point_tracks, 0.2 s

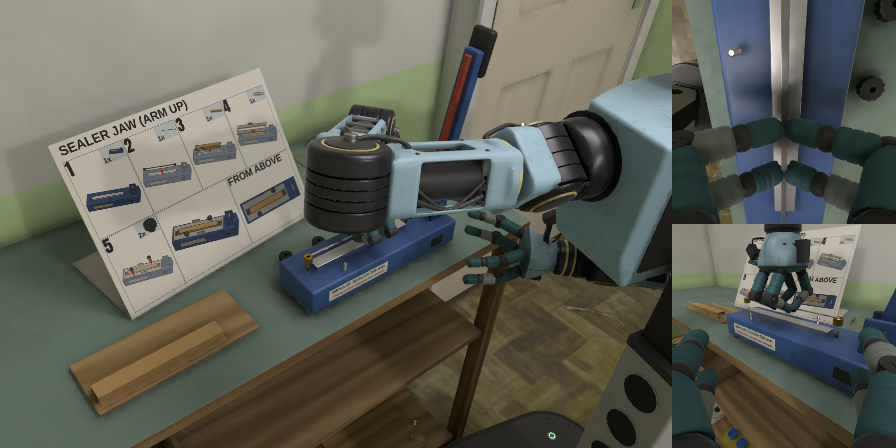R 233 37 1048, -98 -13 13, 18 -60 77, 112, tips 19 -66 131, 19 66 131, -19 66 131, -19 -66 131. L 45 26 1083, -4 79 62, -62 -50 60, 0, tips 19 8 108, 19 -8 108, -19 -8 108, -19 8 109. Base. Camera 757, 4 -79 -62
0: (544.7, 254.3, 1.032)
1: (471.7, 270.3, 0.997)
2: (472.7, 221.3, 1.099)
3: (0.019, -0.066, 0.131)
4: (0.019, 0.066, 0.131)
5: (-0.019, 0.066, 0.131)
6: (-0.019, -0.066, 0.131)
10: (365.2, 181.2, 1.009)
11: (357.1, 234.8, 1.089)
12: (364.4, 240.7, 1.077)
13: (0.019, 0.008, 0.108)
14: (0.019, -0.008, 0.108)
15: (-0.019, -0.008, 0.108)
16: (-0.019, 0.008, 0.109)
base: (0.000, 0.000, 0.000)

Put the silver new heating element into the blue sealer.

0: (544.6, 254.3, 1.032)
1: (471.6, 270.3, 0.997)
2: (472.6, 221.2, 1.099)
10: (364.5, 182.9, 1.013)
11: (356.5, 236.1, 1.093)
12: (363.7, 242.0, 1.081)
13: (0.019, 0.006, 0.107)
14: (0.019, -0.005, 0.106)
15: (-0.019, -0.003, 0.105)
16: (-0.019, 0.004, 0.106)
